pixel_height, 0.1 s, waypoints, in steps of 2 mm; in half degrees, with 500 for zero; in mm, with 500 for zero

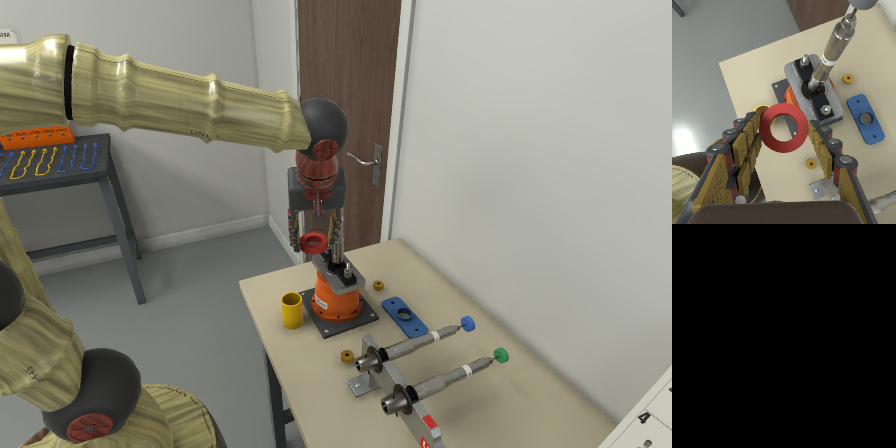R -36 408 638, -6 90 43, 99 0 12, 55. Camera 1506, 1 51 86, 100 -2 0

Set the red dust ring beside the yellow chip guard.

R304315461499533500489
